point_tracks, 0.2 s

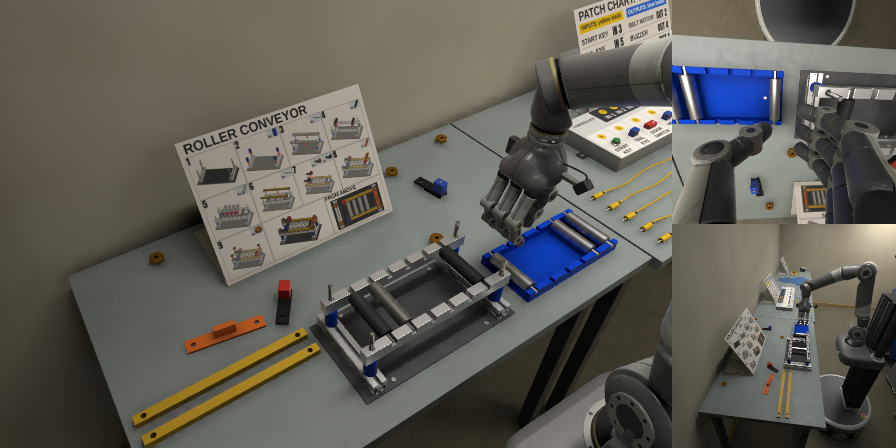R 338 -3 1005, -4 76 65, -84 32 -43, 31, tips 0 -28 176, 30 26 178, 0 26 179, -30 26 178. Base. Camera 1635, -1 -74 -67
0: (534.3, 167.8, 0.927)
1: (525.9, 216.9, 1.016)
2: (507.0, 225.7, 0.994)
3: (0.000, -0.028, 0.176)
4: (0.030, 0.026, 0.178)
5: (0.000, 0.026, 0.179)
6: (-0.030, 0.026, 0.178)
base: (0.000, 0.000, 0.000)

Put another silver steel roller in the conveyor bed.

0: (538.4, 178.3, 0.947)
1: (530.1, 225.4, 1.036)
2: (511.5, 234.3, 1.014)
5: (0.000, 0.025, 0.179)
6: (-0.030, 0.027, 0.178)
